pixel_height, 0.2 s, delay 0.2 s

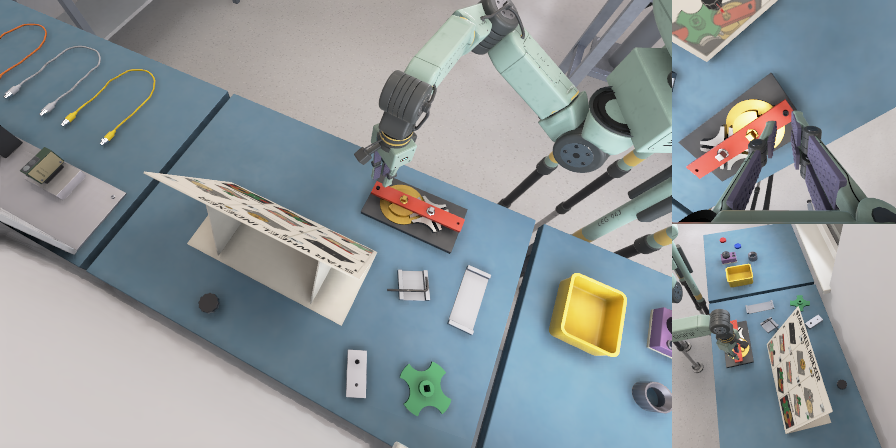R 125 677 422, 0 100 0, -48 1 88, 18. Base. Camera 776, 2 92 40, 100 -2 0

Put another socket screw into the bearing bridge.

R385173113500472500500 B500500500
